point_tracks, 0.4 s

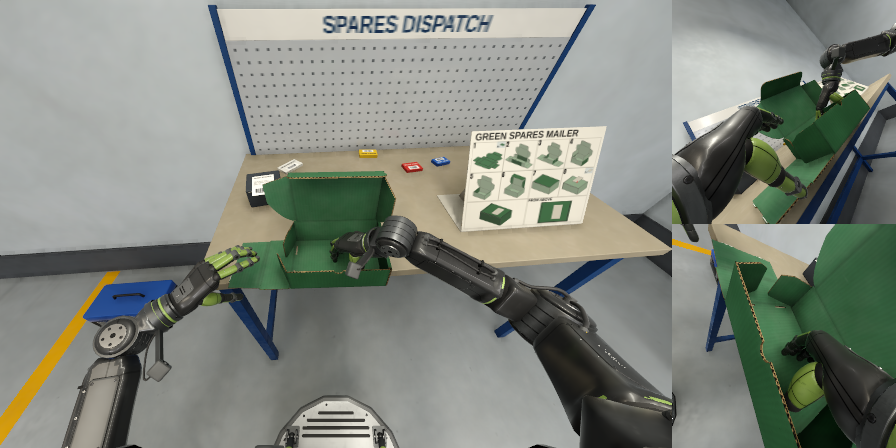R 31 116 612, 0 70 71, -71 -50 49, 74, tips 13 5 125, 20 89 126, 4 99 125, -13 95 122, -27 94 107. L -210 126 521, 61 1 79, -42 85 32, 96, tips 15 13 123, 21 -105 124, 4 -106 125, -12 -107 122, -28 -103 103. Base. Head 0 45. Camera 532, 0 -71 -71
0: (348.0, 236.6, 0.526)
1: (359.3, 276.1, 0.589)
2: (334.1, 255.7, 0.635)
3: (0.013, 0.005, 0.125)
4: (0.020, 0.089, 0.126)
5: (0.004, 0.099, 0.125)
6: (-0.013, 0.095, 0.122)
7: (-0.027, 0.094, 0.107)
10: (186.0, 288.7, 0.426)
11: (237.7, 295.7, 0.540)
12: (252.3, 257.1, 0.503)
13: (0.015, 0.013, 0.123)
14: (0.021, -0.105, 0.124)
15: (0.004, -0.106, 0.125)
16: (-0.012, -0.107, 0.122)
17: (-0.028, -0.103, 0.103)
base: (0.000, 0.000, 0.000)
head: (-0.001, 0.787)

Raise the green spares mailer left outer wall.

0: (348.0, 239.8, 0.531)
1: (356.6, 276.8, 0.598)
2: (336.4, 260.4, 0.635)
3: (0.015, 0.014, 0.125)
4: (0.021, 0.086, 0.126)
5: (0.004, 0.089, 0.125)
7: (-0.028, 0.096, 0.107)
10: (204.1, 307.1, 0.441)
11: (252.3, 298.7, 0.562)
12: (257.6, 261.4, 0.514)
14: (0.021, -0.106, 0.124)
17: (-0.028, -0.105, 0.103)
